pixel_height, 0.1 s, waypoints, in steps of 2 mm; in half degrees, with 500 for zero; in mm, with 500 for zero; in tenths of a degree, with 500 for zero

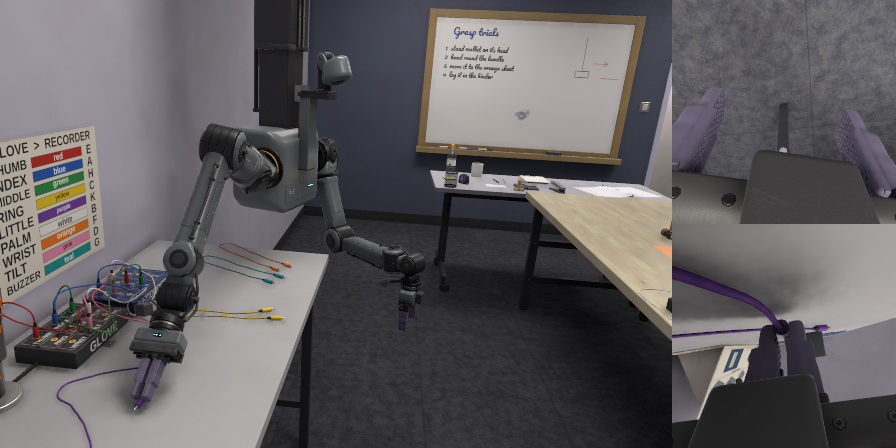R -340 606 847, -10 58 -81, 99 0 -12, 10. L 286 822 1613, 0 100 0, -41 0 -91, 94. Base. Camera 1436, 1 29 96, 100 -5 0

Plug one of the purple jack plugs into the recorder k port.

R142360438518491499490 L406319307 B500500500
